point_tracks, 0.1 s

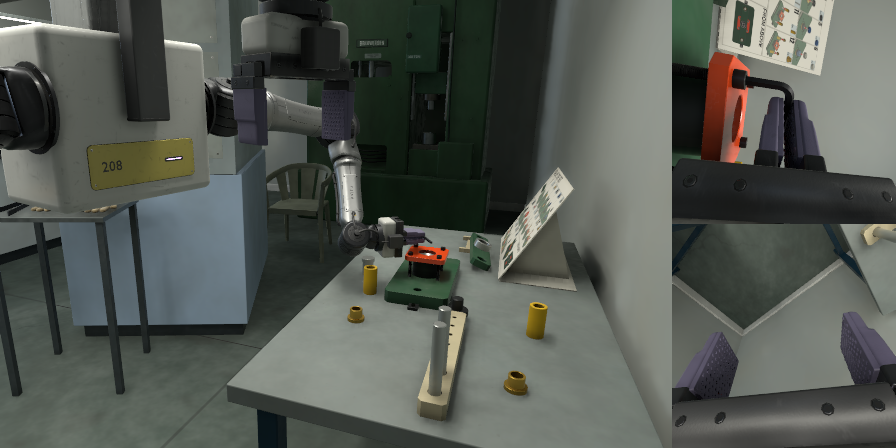R -40 -96 475, -1 97 26, 75 -16 64, 94. L 214 31 1214, 98 -4 20, 1 -97 -26, 6. Base. Camera 1288, 1 -97 -26
0: (295.0, 0.8, 0.444)
1: (247.5, 130.8, 0.439)
2: (338.1, 127.3, 0.512)
10: (372.8, 237.1, 1.191)
11: (417.4, 230.0, 1.211)
12: (416.9, 239.6, 1.218)
base: (0.000, 0.000, 0.000)

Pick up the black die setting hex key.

0: (294.7, 1.0, 0.445)
1: (247.1, 131.0, 0.439)
2: (337.8, 127.5, 0.512)
10: (372.5, 237.0, 1.193)
11: (417.0, 231.3, 1.214)
12: (416.6, 238.7, 1.219)
